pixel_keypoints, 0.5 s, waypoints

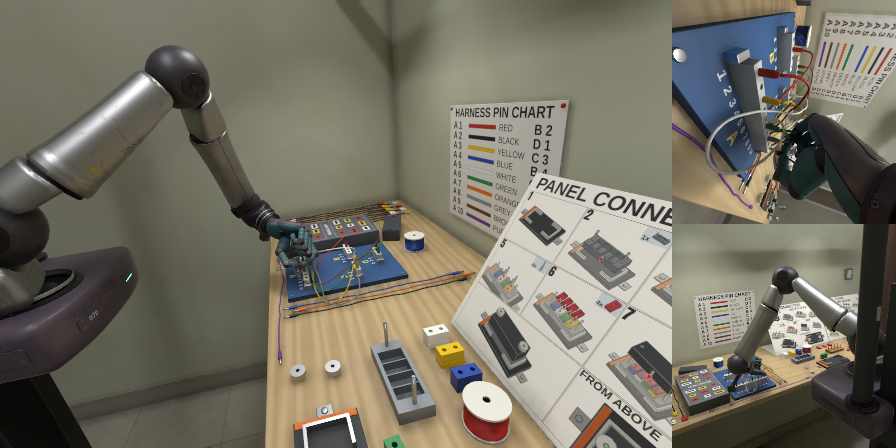R -82 102 730, 22 79 -57, 98 -17 13, 0, tips 18 37 106, 19 53 108, 6 45 63, -10 43 56, -22 42 51. Base. Camera 405, -12 -93 -35

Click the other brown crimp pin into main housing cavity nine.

R462506494466569494474567494t501510494i501492495m500500501r500499501l501499501 B500500500
